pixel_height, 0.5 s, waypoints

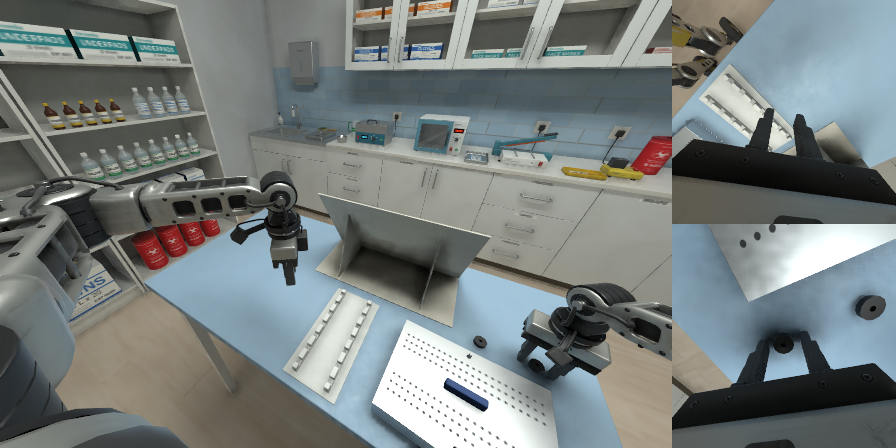R 438 523 239, -1 100 0, -75 0 66, 44. L -104 382 369, 0 100 0, -14 0 99, 29. Base. Camera 539, 0 55 83, 100 0 0

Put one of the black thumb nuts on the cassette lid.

R536363016500501499473 B500500500
